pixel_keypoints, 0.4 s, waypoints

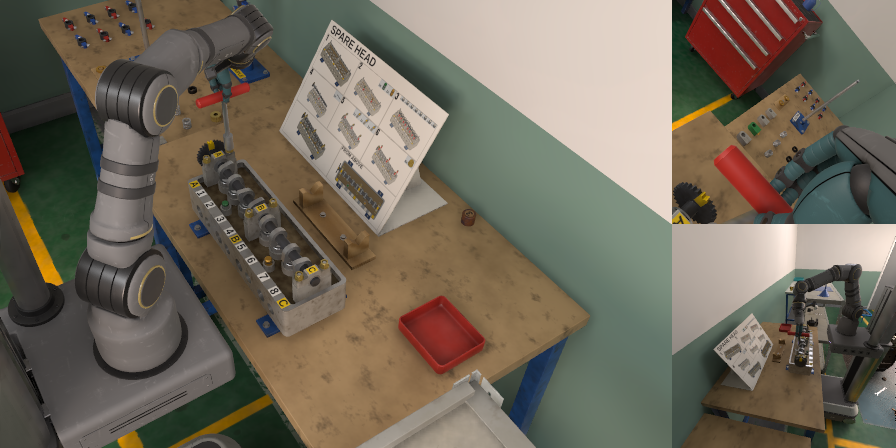R -220 -252 1370, -2 69 72, -58 -59 55, 14, tips 13 25 105, 17 51 105, 3 51 105. Base. Camera 1101, 2 -70 -72

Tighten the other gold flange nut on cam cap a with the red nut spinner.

R379224501388310503384301499t501518494i500488496m501493498
